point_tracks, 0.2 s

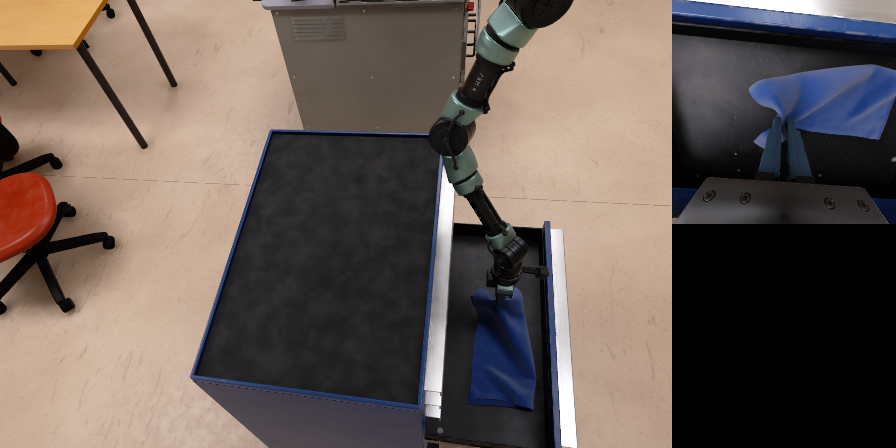R 421 199 1379, 15 57 81, -18 82 -54, 6. Camera 1971, -15 -56 -82
0: (503.7, 277.8, 1.281)
1: (498.7, 295.7, 1.386)
2: (498.6, 304.9, 1.372)

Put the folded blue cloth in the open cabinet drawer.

0: (502.3, 273.3, 1.324)
1: (497.5, 291.3, 1.428)
2: (497.4, 299.5, 1.415)
